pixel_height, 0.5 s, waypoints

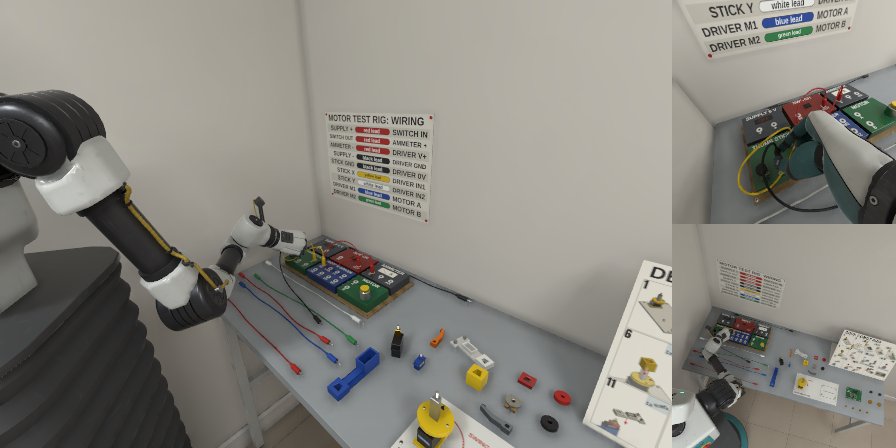R -164 493 942, -3 76 65, 100 0 4, 0, tips 15 35 125, 16 57 126, 7 44 67, -10 42 60, -21 41 54. Base. Camera 580, -3 41 91, 100 7 0

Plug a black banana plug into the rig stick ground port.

R297250073500500500499t501508498i501493498m500500499r500500500l500500500 B500500500
